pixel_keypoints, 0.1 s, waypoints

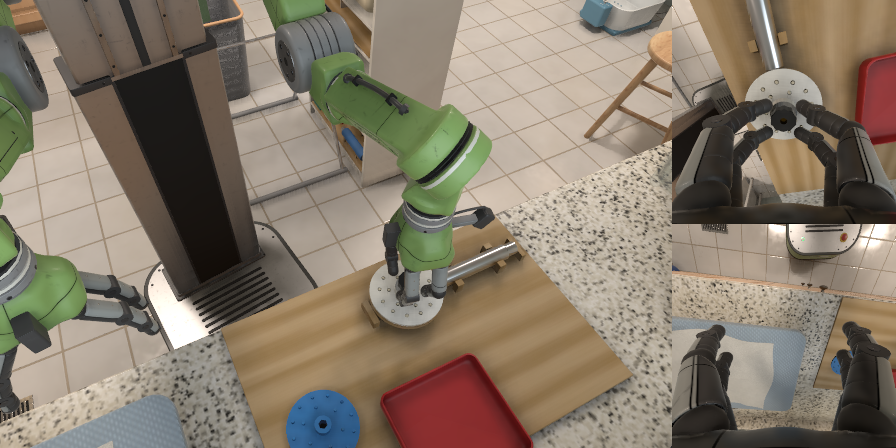R -274 132 510, -1 60 80, 83 -44 34, 126, tips 18 -74 147, 18 74 147, -18 74 147, -18 -74 147. L 106 79 686, -1 60 80, 20 78 -59, 25, tips 18 20 147, 18 -21 146, -18 -21 147, -18 21 147. Camera 1531, 1 -60 -80

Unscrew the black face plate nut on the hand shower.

R185602501i500500500m500500500r500500500 L585506505577602502567558506t500501500i500500500m500499500r500500500
